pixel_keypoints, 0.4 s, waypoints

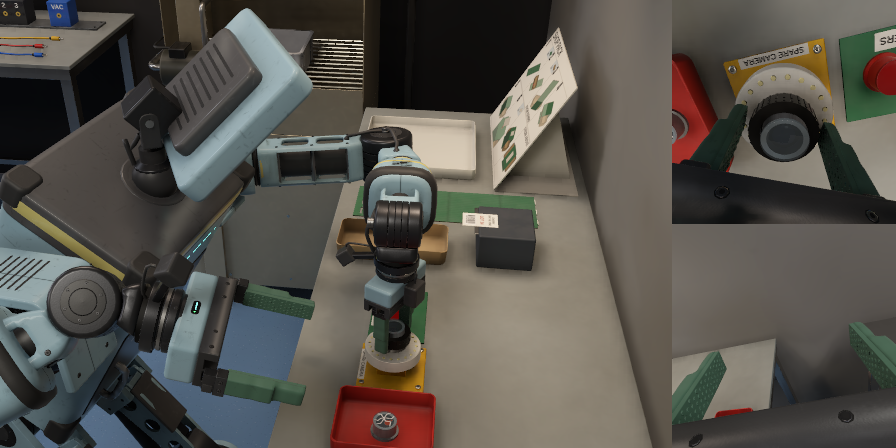R -39 125 787, 97 23 10, -5 57 -82, 110. L 93 177 1277, 0 85 52, 57 -43 70, 64. Camera 896, -1 -85 -52

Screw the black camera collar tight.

R343645500 L559571500546638503566684496
